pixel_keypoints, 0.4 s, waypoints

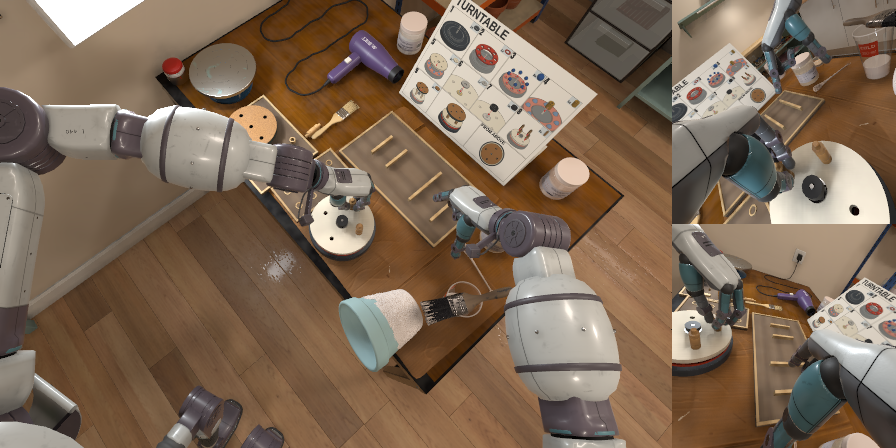R 262 0 876, -16 37 92, -21 -92 34, 85, tips 21 -14 152, 21 130 153, 9 54 93. L 39 -51 926, 6 32 95, -96 29 -4, 6, tips 21 -44 153, 33 -67 154, 8 -75 154. Base. Camera 1695, -1 -34 -94

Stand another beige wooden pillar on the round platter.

R634467500t500500501i500500500m500500500 L514438502509472501521466502t500505500i500494500m500496500 B500500500
